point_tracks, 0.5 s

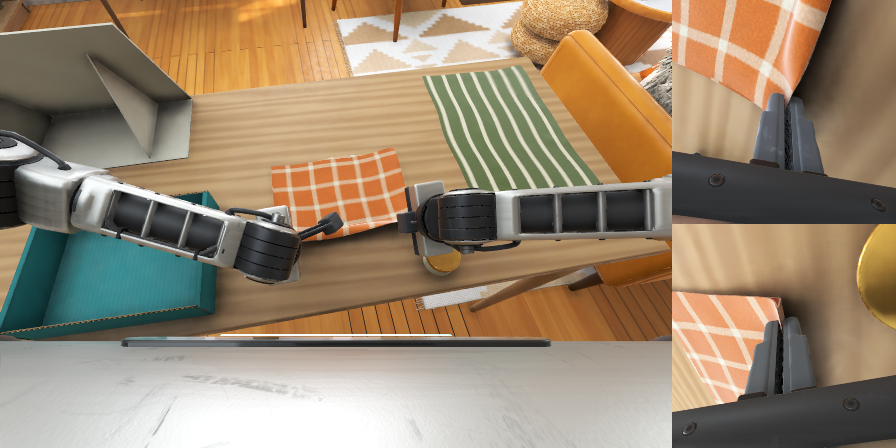R 137 -8 559, -9 0 100, 16 99 1, 2. L -94 32 540, -8 0 100, 17 99 1, 2. Base. Head 0 63. Camera 523, 0 -45 -89
0: (433.7, 217.7, 0.439)
1: (406.0, 213.1, 0.559)
2: (407.9, 224.7, 0.559)
10: (276.4, 244.7, 0.420)
11: (284.9, 246.2, 0.540)
12: (282.9, 234.2, 0.540)
base: (0.000, 0.000, 0.000)
head: (0.000, 1.100)

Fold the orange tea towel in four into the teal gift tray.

0: (434.1, 221.0, 0.439)
1: (406.4, 215.5, 0.559)
2: (408.0, 226.0, 0.559)
10: (276.7, 247.4, 0.420)
11: (285.1, 247.2, 0.540)
12: (283.3, 236.5, 0.539)
head: (0.002, 1.099)
